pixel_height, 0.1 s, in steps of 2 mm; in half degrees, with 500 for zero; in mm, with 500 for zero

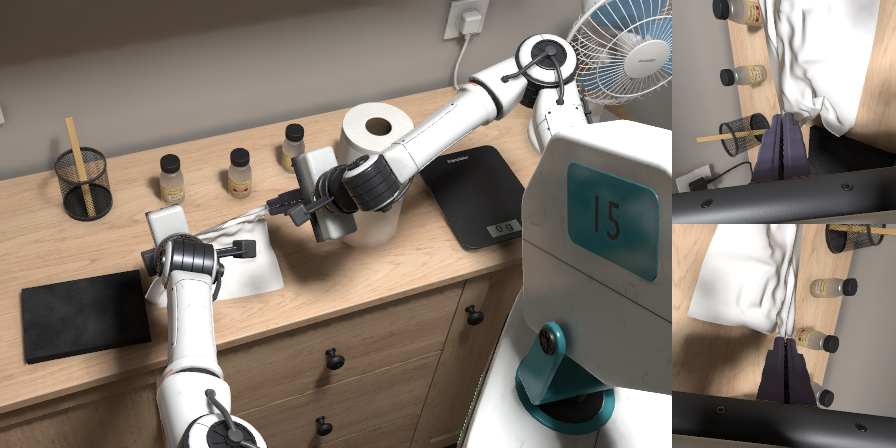R -6 1012 896, -48 74 47, -35 -65 67, 2. L -170 1013 809, -24 69 68, 32 72 -61, 2. Camera 1962, 7 76 65, 100 -9 0

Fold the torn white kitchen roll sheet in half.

R277206473502504501498 L164240473501504501501
